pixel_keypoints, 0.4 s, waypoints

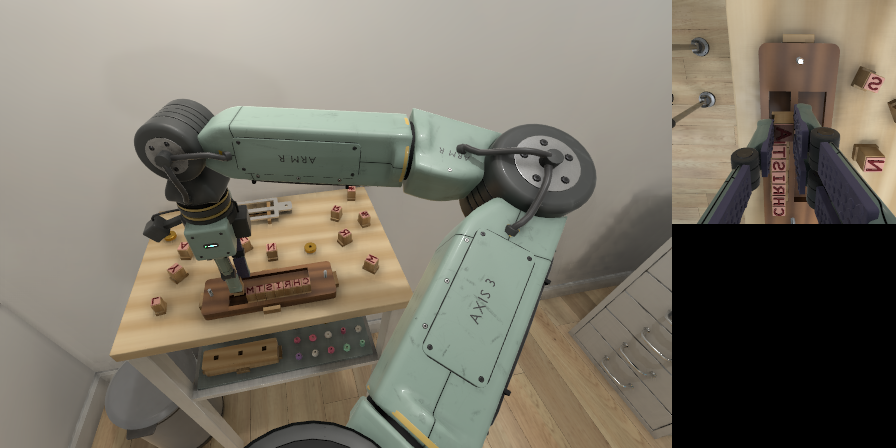R -168 87 497, 0 73 68, -21 -67 71, 15. Base. Camera 479, 0 -73 -68

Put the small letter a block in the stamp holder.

R381512520400599520400578512 B500500500
